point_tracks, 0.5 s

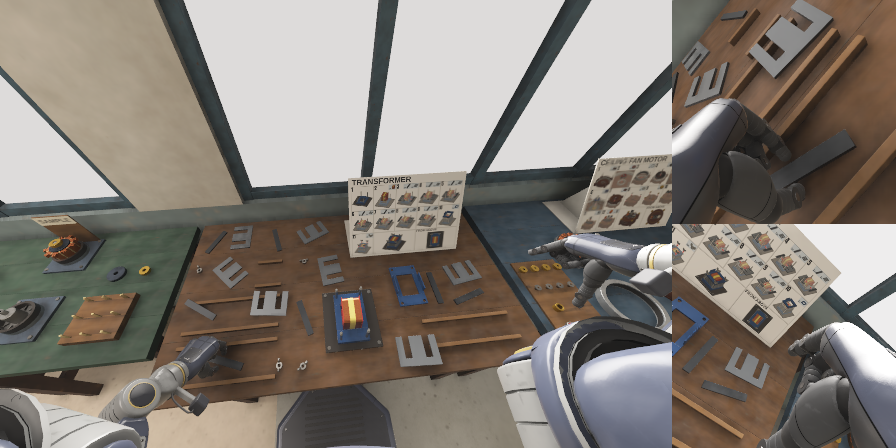R 454 105 465, 0 65 76, -19 -75 64, 72, tips 15 -12 123, 15 105 124, 6 43 74, -10 40 66, -21 39 60. L -327 381 627, 0 65 76, -22 74 -63, 14, tips 15 -26 124, 15 -67 126, 6 -44 75, -10 -40 66, -21 -39 60. Base. Camera 1540, 0 -65 -76
0: (607.0, 238.9, 0.374)
1: (572.7, 294.3, 0.436)
2: (536.9, 254.8, 0.495)
3: (0.015, -0.012, 0.123)
4: (0.015, 0.105, 0.124)
5: (0.006, 0.043, 0.074)
6: (-0.010, 0.040, 0.066)
7: (-0.021, 0.039, 0.060)
10: (198.0, 349.5, 0.536)
11: (214.7, 366.0, 0.616)
12: (221.4, 352.4, 0.638)
13: (0.015, -0.026, 0.124)
14: (0.015, -0.067, 0.126)
15: (0.006, -0.044, 0.075)
16: (-0.010, -0.040, 0.066)
17: (-0.021, -0.039, 0.060)
base: (0.000, 0.000, 0.000)

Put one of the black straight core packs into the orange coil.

0: (607.0, 238.9, 0.374)
1: (572.7, 294.3, 0.436)
2: (536.9, 254.9, 0.495)
5: (0.006, 0.043, 0.075)
10: (198.3, 349.8, 0.537)
11: (216.1, 363.8, 0.621)
12: (220.5, 354.9, 0.635)
13: (0.015, -0.034, 0.124)
14: (0.015, -0.059, 0.125)
17: (-0.021, -0.040, 0.060)
